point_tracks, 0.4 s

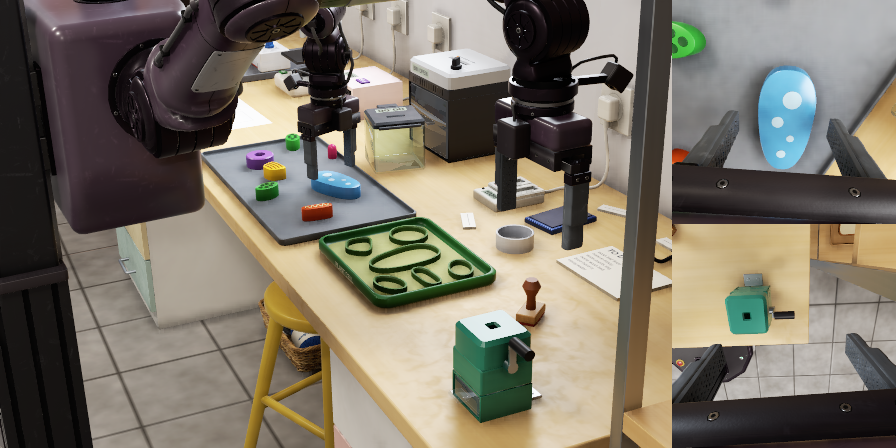R 216 -7 1140, 4 92 39, 42 34 -84, 110. L -8 -105 1931, 4 92 39, 74 -29 61, 80. Base. Camera 713, -4 -92 -39
0: (541.3, 108.3, 1.093)
1: (503.3, 196.7, 1.194)
2: (574.2, 237.7, 1.085)
10: (327.3, 101.0, 1.884)
11: (350.5, 157.8, 1.961)
12: (309.6, 172.2, 1.900)
base: (0.000, 0.000, 0.000)

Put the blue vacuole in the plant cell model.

0: (541.2, 108.6, 1.092)
1: (503.4, 197.0, 1.194)
2: (574.2, 238.0, 1.085)
10: (327.6, 113.2, 1.896)
11: (350.7, 169.1, 1.974)
12: (310.0, 183.9, 1.913)
